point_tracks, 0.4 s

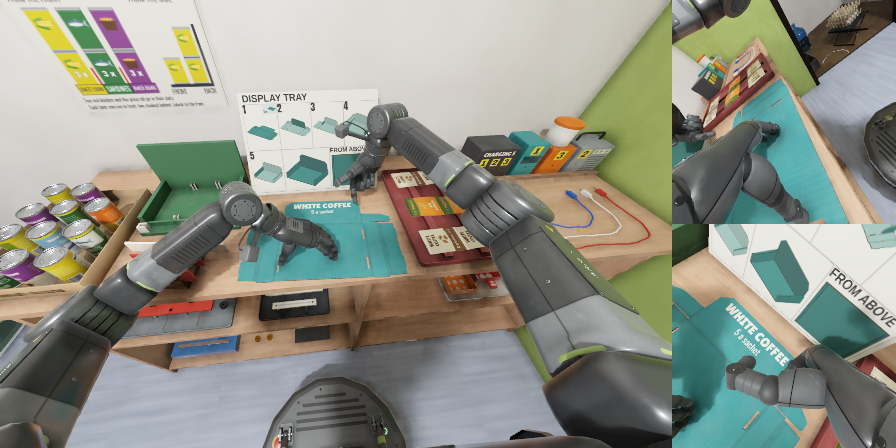R 64 -72 647, -4 96 26, -29 -26 92, 4, tips 85 30 75, 21 55 126, 6 44 74, -10 40 66, -21 39 60. L -76 91 568, -1 67 75, -99 11 -11, 96, tips 14 15 122, 23 -120 117, 7 -123 122, -13 -118 118, -31 -112 97. Base. Head -5 44. Camera 496, 1 -67 -74
0: (359.8, 154.8, 0.616)
1: (358.7, 198.9, 0.636)
2: (355.5, 197.5, 0.659)
3: (0.085, 0.030, 0.075)
4: (0.021, 0.055, 0.126)
5: (0.006, 0.044, 0.074)
6: (-0.010, 0.040, 0.066)
7: (-0.021, 0.039, 0.060)
10: (299.9, 227.9, 0.479)
11: (281.7, 261.6, 0.562)
12: (327.6, 255.8, 0.575)
13: (0.014, 0.015, 0.122)
14: (0.023, -0.120, 0.117)
15: (0.007, -0.123, 0.122)
16: (-0.013, -0.118, 0.118)
17: (-0.031, -0.112, 0.097)
base: (0.000, 0.000, 0.000)
head: (-0.086, 0.767)

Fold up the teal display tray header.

0: (359.8, 155.0, 0.616)
1: (358.7, 199.0, 0.637)
2: (355.5, 197.6, 0.659)
3: (0.085, 0.030, 0.076)
4: (0.021, 0.054, 0.126)
7: (-0.021, 0.039, 0.059)
10: (300.0, 233.2, 0.475)
11: (280.8, 266.7, 0.556)
12: (327.1, 260.9, 0.571)
13: (0.014, 0.014, 0.122)
14: (0.023, -0.120, 0.118)
15: (-0.004, -0.123, 0.121)
16: (-0.014, -0.118, 0.118)
17: (-0.031, -0.111, 0.097)
